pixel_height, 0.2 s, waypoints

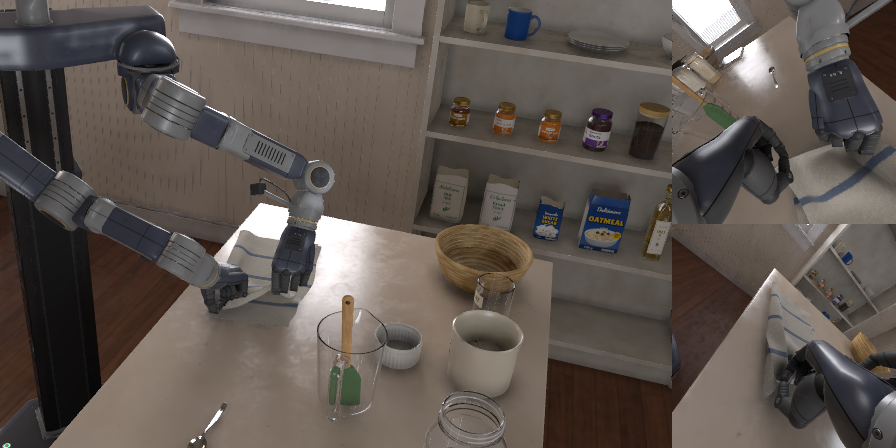R -162 895 1250, 12 99 7, 43 -12 90, 0, tips 18 38 106, 20 50 107, 6 44 67, -10 40 59, -21 40 54. L -51 836 1232, -11 99 9, 14 -7 99, 0, tips 18 -39 105, 19 -49 108, 7 -45 62, -10 -44 56, -22 -42 51. Camera 904, 4 48 88, 100 -7 0

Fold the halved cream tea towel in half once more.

R217308010500500500501t503522484i505480483m500501496r500502497l500501497 L275307035500501500500t501491496i503511492m500500500r500500500l501500500
